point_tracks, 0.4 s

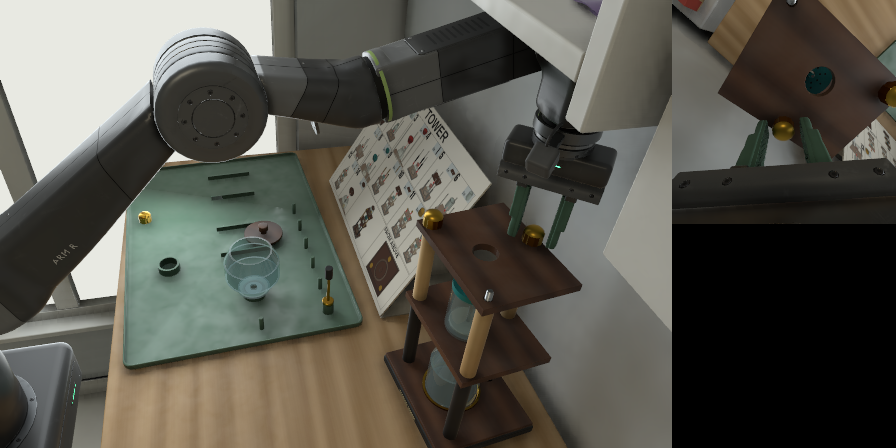R 239 8 682, -3 78 62, -88 -32 36, 35. Base. Camera 734, 3 -78 -62
0: (560.7, 143.2, 0.607)
1: (556.4, 237.0, 0.672)
2: (510.6, 222.3, 0.692)
base: (0.000, 0.000, 0.000)

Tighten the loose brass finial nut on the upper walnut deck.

0: (560.1, 142.2, 0.607)
1: (550.2, 223.2, 0.691)
2: (514.7, 234.8, 0.672)
